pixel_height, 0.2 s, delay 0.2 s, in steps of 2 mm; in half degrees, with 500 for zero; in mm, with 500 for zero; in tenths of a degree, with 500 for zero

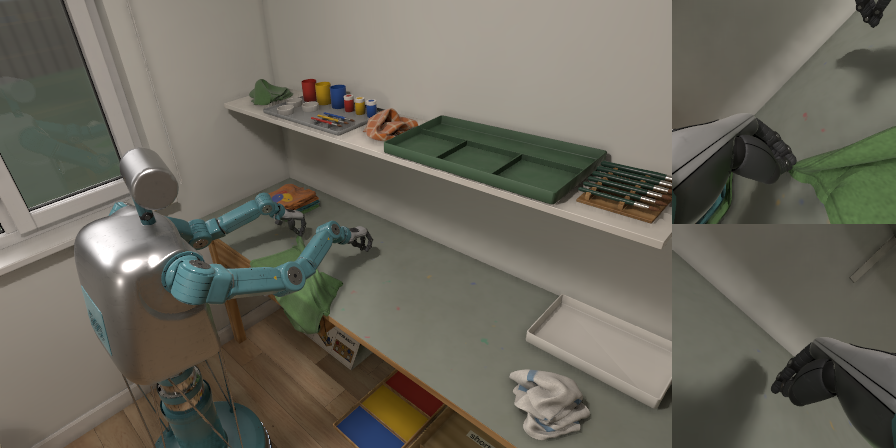R 15 1009 1444, 24 95 18, 76 -30 58, 0, tips 12 53 119, 20 44 121, 1 52 124. L -246 1025 1609, 7 100 4, -79 8 -61, 0, tips 13 -49 121, 22 -50 123, 5 -56 124. Base. Camera 1875, -5 52 85, 100 9 0

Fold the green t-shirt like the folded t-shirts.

R355249442495500506500t503487505i501510504m503501501 L299234426500500500500t507471482i497519489m500513494 B500500500
